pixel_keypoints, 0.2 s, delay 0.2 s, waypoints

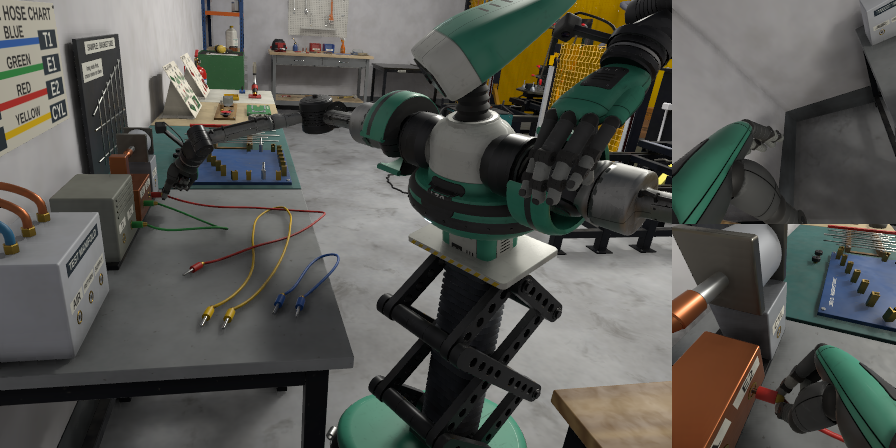R -483 -85 1389, -54 83 13, -16 -25 95, 0, tips 9 37 124, 16 55 126, 6 45 63, -10 42 56, -22 41 51. L 263 -49 579, -6 93 38, 81 -18 56, 96, tips 15 12 123, 21 -106 124, 4 -106 125, -13 -107 122, -28 -104 102. Base. Camera 520, 5 -93 -38

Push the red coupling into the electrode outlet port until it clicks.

R347399499325454499326452499t509527489i506470485m500500500r500500500l500500500 L744277500746427500691446500 B500500500
